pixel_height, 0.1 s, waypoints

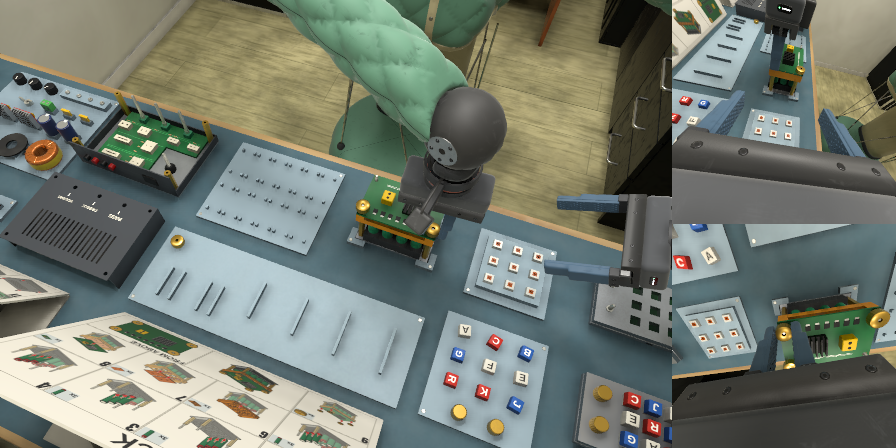R 134 604 356, 0 100 0, -94 0 33, 20. L 293 562 320, -85 41 34, 38 0 93, 96. Base. Camera 698, -1 86 52, 100 1 0

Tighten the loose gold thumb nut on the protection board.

R433226095500556500480 L560234136500500499500 B500500501
